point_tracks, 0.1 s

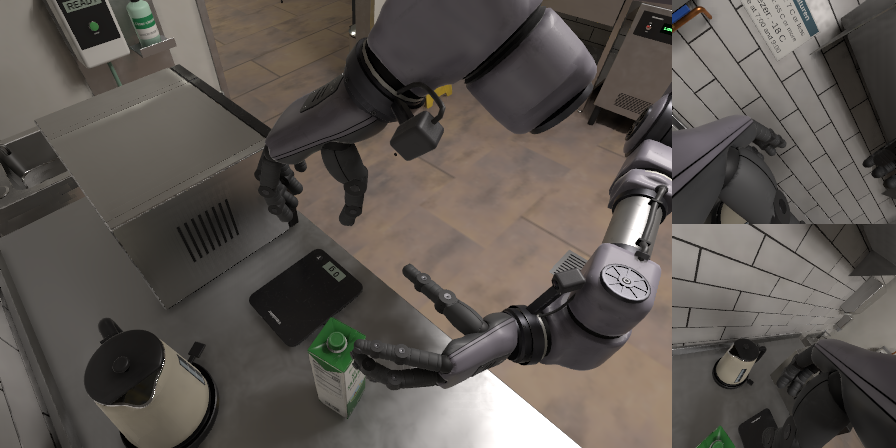R -19 -14 408, 5 67 74, -96 -16 21, 46, tips 15 16 124, 23 78 126, 5 78 125, -14 78 122, -35 79 109. L 60 98 461, -85 -42 32, 53 -65 55, 96, tips 15 12 123, 26 -105 124, 5 -106 125, -16 -106 122, -40 -102 103. Base. Camera 812, -5 -67 -74
0: (302.8, 102.0, 0.319)
1: (347.7, 213.9, 0.401)
2: (284.4, 203.7, 0.415)
3: (0.015, 0.016, 0.124)
4: (0.023, 0.078, 0.126)
5: (0.005, 0.078, 0.125)
6: (-0.014, 0.078, 0.122)
7: (-0.035, 0.079, 0.109)
10: (491.8, 366.1, 0.422)
11: (410.6, 272.6, 0.493)
12: (363.3, 351.5, 0.429)
13: (0.015, 0.012, 0.123)
14: (0.026, -0.105, 0.124)
15: (0.005, -0.106, 0.125)
16: (-0.016, -0.106, 0.122)
17: (-0.040, -0.102, 0.103)
base: (0.000, 0.000, 0.000)

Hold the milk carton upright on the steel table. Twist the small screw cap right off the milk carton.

0: (303.0, 104.3, 0.321)
1: (347.9, 215.3, 0.403)
2: (284.5, 205.1, 0.416)
10: (491.3, 366.9, 0.424)
11: (410.4, 273.6, 0.494)
12: (363.3, 352.4, 0.431)
